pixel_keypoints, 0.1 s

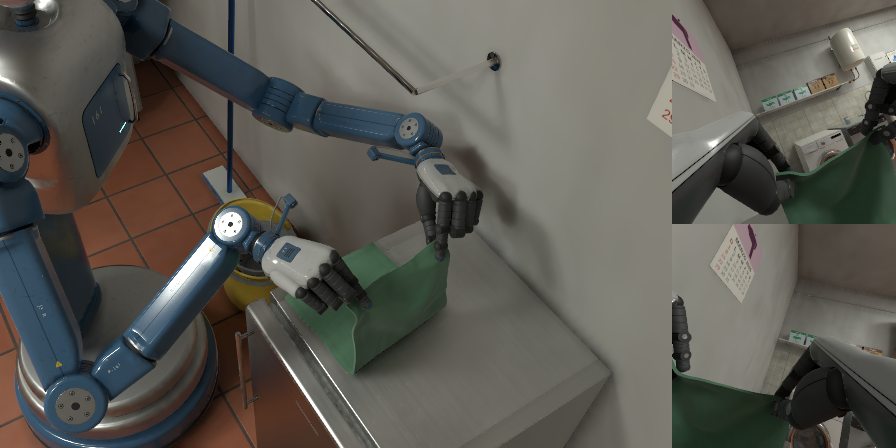R 48 145 1363, 72 65 24, 39 -8 -92, 0, tips 22 49 178, 24 70 177, 9 64 89, -14 61 79, -32 60 72. L 210 56 1455, 1 100 2, -39 -1 92, 0, tips 19 -45 176, 25 -66 176, 9 -64 89, -14 -61 80, -32 -59 73. Camera 2176, 4 -66 -75

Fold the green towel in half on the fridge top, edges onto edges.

R470542514513603514518603514t501522493i503485494m500500500r500501500l501500500 L593444513592532513597532513t506475492i503523489m500500500r500500500l501500500
